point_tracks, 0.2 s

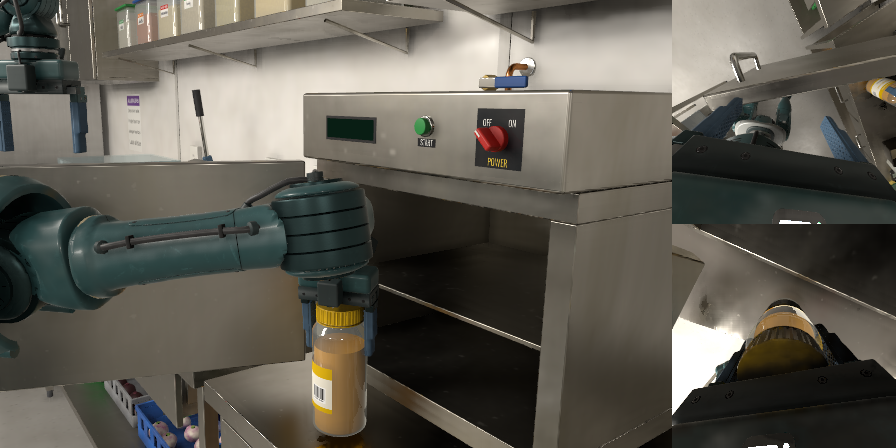R 6 179 923, 3 96 29, 94 7 -34, 82. L -439 -120 910, -1 98 20, 99 4 -17, 110. Camera 1405, 1 -98 -20
0: (336.9, 266.7, 0.888)
1: (308.1, 336.2, 0.940)
2: (371.4, 345.7, 0.905)
10: (34.6, 60.2, 0.887)
11: (81.5, 143.9, 0.899)
12: (2.8, 142.2, 0.921)

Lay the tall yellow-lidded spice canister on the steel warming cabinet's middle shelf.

0: (326.3, 258.3, 0.865)
1: (303.1, 326.7, 0.925)
2: (361.3, 334.8, 0.895)
10: (33.6, 59.9, 0.886)
11: (80.7, 143.6, 0.899)
12: (1.9, 142.0, 0.920)
